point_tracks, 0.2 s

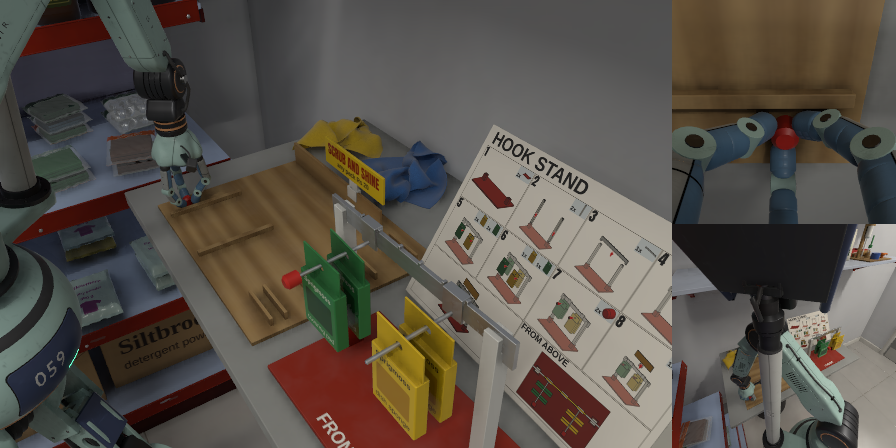R -302 -55 1220, 4 82 58, -100 5 1, 13, tips 0 -14 148, 13 7 148, -12 6 148. Base. Camera 672, -4 -82 -58
0: (174.3, 143.1, 1.151)
1: (194.1, 195.6, 1.220)
2: (178.0, 196.4, 1.220)
3: (0.000, -0.014, 0.148)
4: (0.013, 0.007, 0.148)
5: (-0.012, 0.006, 0.148)
base: (0.000, 0.000, 0.000)

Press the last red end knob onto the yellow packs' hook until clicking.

0: (174.0, 142.6, 1.149)
1: (190.7, 195.3, 1.218)
2: (180.8, 195.8, 1.218)
3: (0.000, -0.009, 0.145)
4: (-0.001, 0.004, 0.141)
5: (0.002, 0.002, 0.141)
